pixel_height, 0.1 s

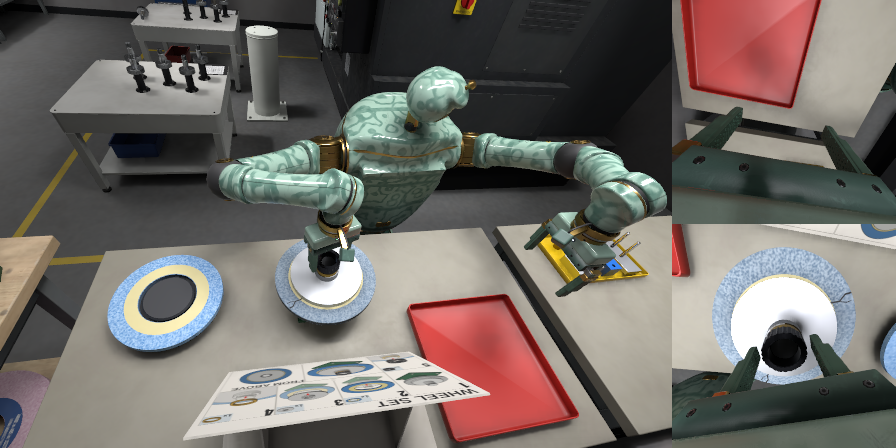R 41 569 406, 0 100 0, -87 0 -49, 70. L 517 501 373, -2 100 2, -15 -2 99, 110. Base. Camera 731, 7 74 67, 99 -10 0

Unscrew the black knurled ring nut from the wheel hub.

R328259162500532501500 L545266230 B500500500
